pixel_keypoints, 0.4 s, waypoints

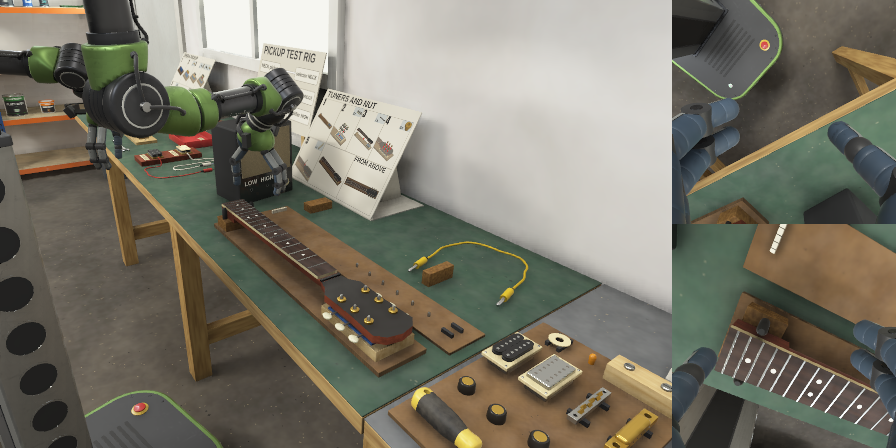R -186 -96 1141, -2 89 45, 92 20 -35, 100, tips 0 -60 146, 12 58 147, -12 57 147. L -559 -164 1183, -1 91 42, 4 -42 91, 65, tips 0 42 145, 12 -41 147, -12 -41 147. Base. Camera 505, 2 -91 -42

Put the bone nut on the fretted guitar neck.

R430370529414437513449437559t500518495i500481494m500480492 L266327501284392503267409498t500500500i500499500m500500500 B500500500
